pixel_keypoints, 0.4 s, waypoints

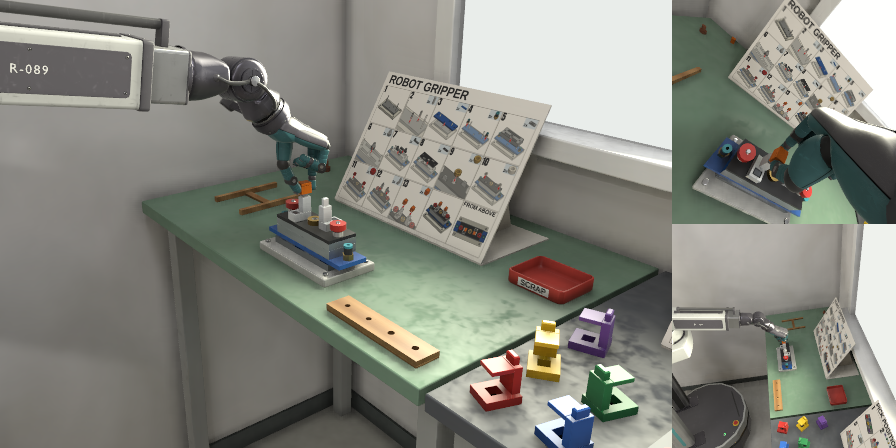R -55 -68 1214, 4 93 37, 83 -24 50, 0, tips 17 35 122, 16 63 122, 7 33 70, -8 28 64, -17 31 56. Base. Camera 529, 0 -93 -38

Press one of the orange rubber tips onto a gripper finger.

R463348503t502524489i505475491m500500500r499500499l500500501
